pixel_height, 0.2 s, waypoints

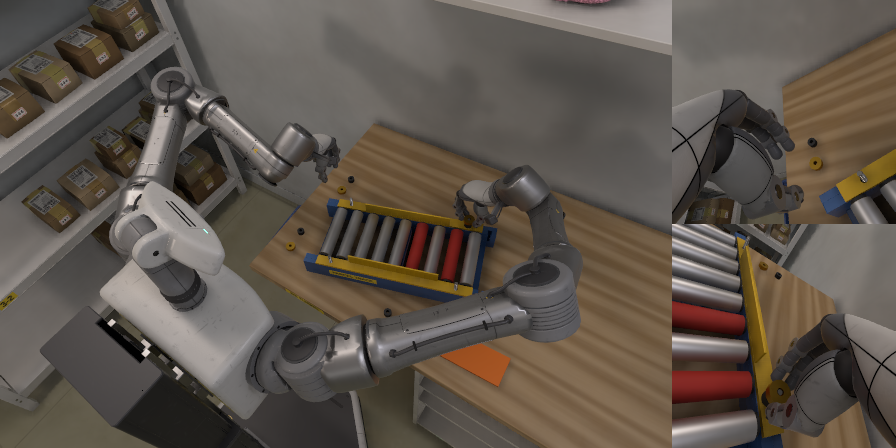R 223 1005 719, 0 100 0, -61 0 79, 22, tips 15 29 134, 26 67 135, 7 67 135, -11 44 71. L -134 922 850, -1 100 0, -32 0 -95, 39, tips 14 -23 134, 26 -77 135, 7 -78 136, -11 -43 71. Base. Camera 1103, -10 80 59, 99 12 0

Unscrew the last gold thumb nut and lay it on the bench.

R468217097500498500482t503529489i498487495m499488494r500500498 L328170181t500500500m500500500r500500500 B500500500
